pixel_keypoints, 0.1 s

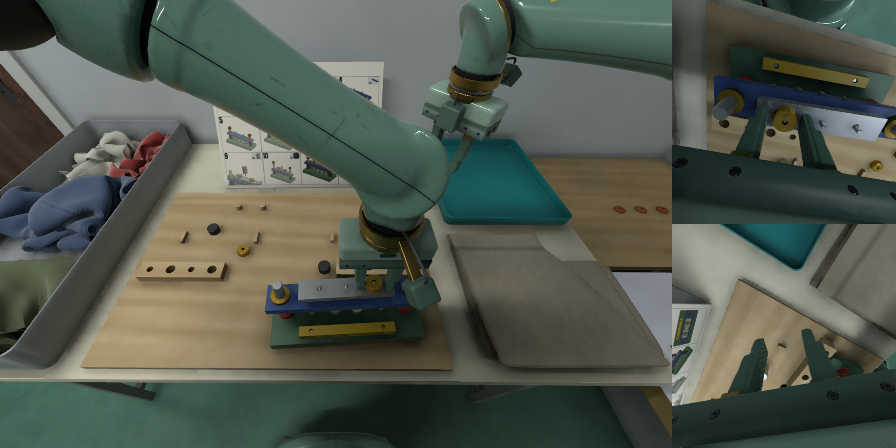R 200 -121 490, 0 64 77, 67 57 -48, 39. L 59 86 397, 0 64 77, -100 0 -1, 34. Base. Head 0 50. Camera 497, 0 -64 -77

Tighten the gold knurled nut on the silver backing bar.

R630305500 L550509500522594479553572520 E500500
